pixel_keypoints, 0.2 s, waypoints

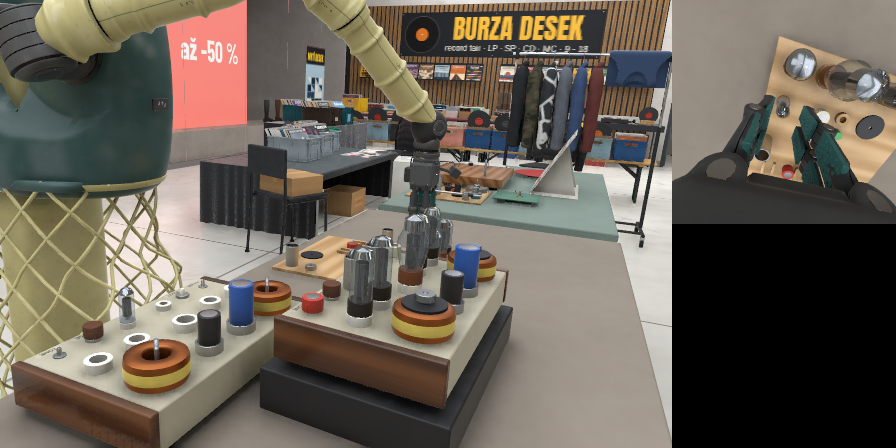R 214 -10 1328, -4 97 25, -42 21 -89, 35. Base. Camera 409, 4 -97 -25

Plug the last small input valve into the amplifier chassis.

R587426502 B500500500
